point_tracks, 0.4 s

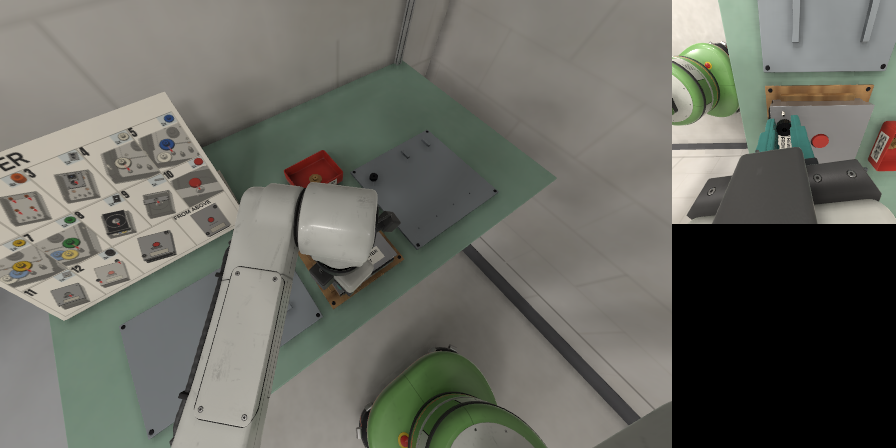R 4 96 452, 0 44 90, -69 -65 31, 21. Base. Head -34 64. Camera 540, 0 -44 -90
0: (338.3, 253.7, 0.344)
1: (344.9, 282.4, 0.446)
2: (329.7, 266.9, 0.458)
base: (0.000, 0.000, 0.000)
head: (-0.602, 1.119)

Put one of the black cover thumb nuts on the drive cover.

0: (338.1, 254.9, 0.348)
1: (344.0, 282.1, 0.450)
2: (330.7, 268.4, 0.462)
